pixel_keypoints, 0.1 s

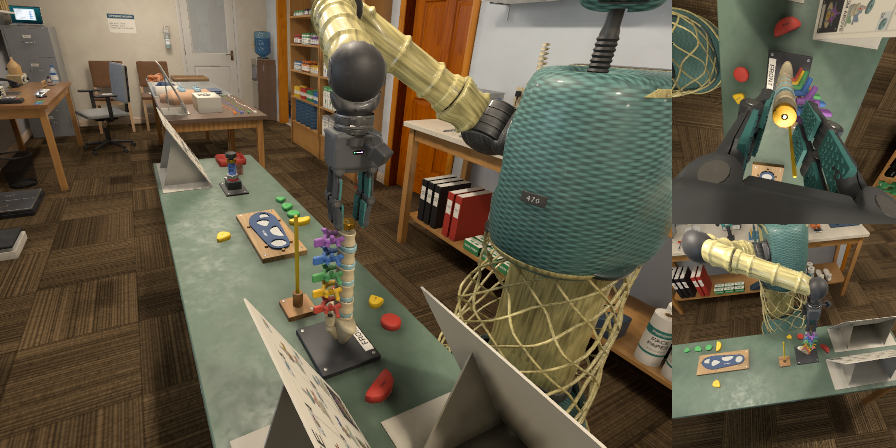R 22 -18 670, -4 90 44, -95 10 -30, 34. Base. Camera 1316, 3 -90 -44

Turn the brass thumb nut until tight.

R515383499521478513501490485 B500500500
